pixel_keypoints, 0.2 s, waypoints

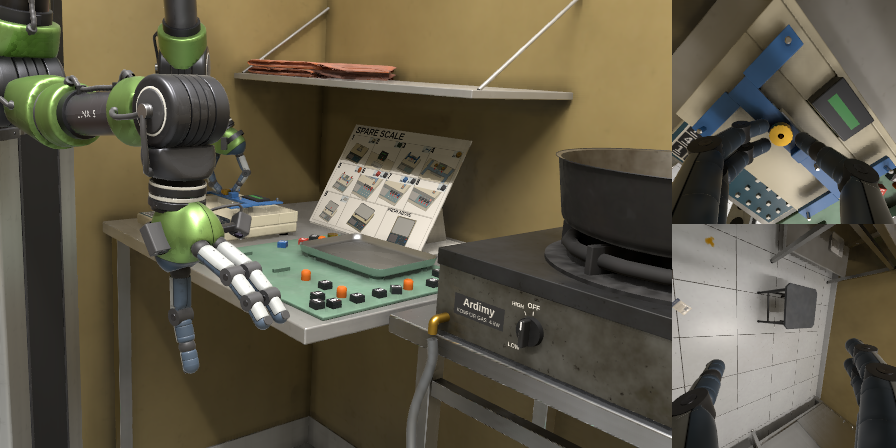R -112 115 733, 41 89 -19, 64 -43 -63, 126, tips 0 -75 146, 12 74 147, -12 74 147. L -280 -94 1857, -5 97 22, 99 7 -11, 26, tips 0 21 145, 12 -24 146, -12 -21 146. Base. Camera 423, 5 -98 -21

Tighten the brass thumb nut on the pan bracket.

R347509500t500500500i500500500m500500500 L392375500402445500382443500t500503501i500502500m500498500 B500500500
